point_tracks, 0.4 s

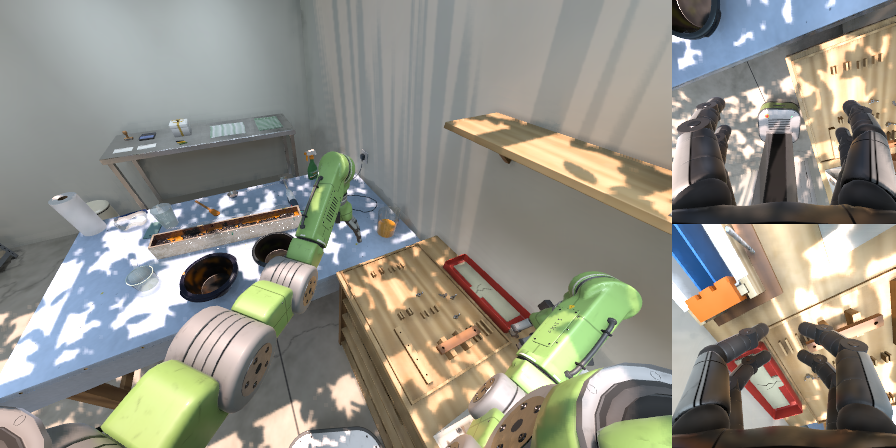R 535 326 620, 1 73 68, -100 0 2, 32, tips 18 -24 147, 18 24 147, -18 24 147, -18 -24 147. L 2 41 751, 0 73 68, 100 -4 4, 126, tips 18 74 147, 18 -74 147, -18 -74 147, -18 74 147. Base. Camera 838, 0 -73 -69
0: (557.3, 322.1, 0.538)
1: (537.9, 340.9, 0.619)
2: (518.7, 340.6, 0.620)
3: (0.018, -0.024, 0.147)
4: (0.018, 0.024, 0.147)
5: (-0.018, 0.024, 0.147)
6: (-0.018, -0.024, 0.147)
10: (335.8, 207.4, 0.669)
11: (357.3, 234.4, 0.754)
12: (313.8, 236.1, 0.748)
13: (0.018, 0.074, 0.147)
14: (0.018, -0.074, 0.147)
15: (-0.018, -0.074, 0.147)
16: (-0.018, 0.074, 0.147)
base: (0.000, 0.000, 0.000)

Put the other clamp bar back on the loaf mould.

0: (536.8, 312.0, 0.565)
1: (521.5, 333.8, 0.641)
2: (501.1, 328.1, 0.653)
6: (-0.018, -0.023, 0.147)
10: (335.8, 207.4, 0.669)
11: (357.4, 234.3, 0.754)
12: (313.9, 236.1, 0.748)
